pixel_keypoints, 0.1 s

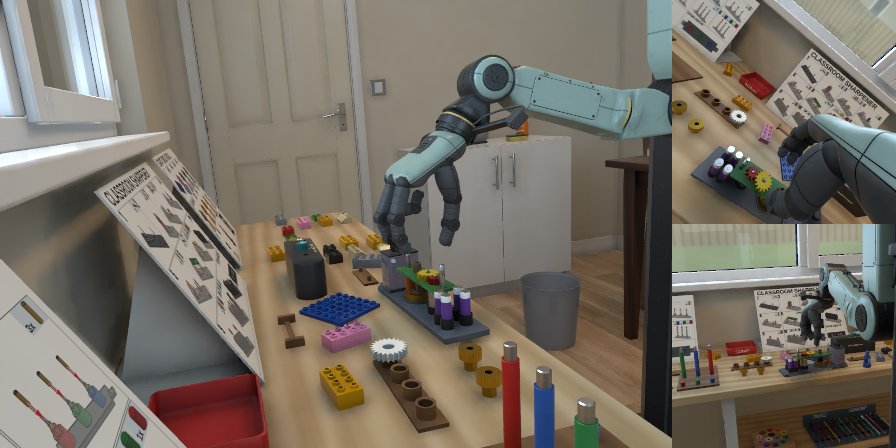R 135 22 807, 7 98 20, -95 12 -27, 54, tips 20 19 148, 31 93 150, 8 92 150, -13 49 80. Base. Camera 325, -9 -97 -21

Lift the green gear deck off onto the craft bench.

R584420504609530504564541503t500500500i500500500m500500500r500500500 B500500500
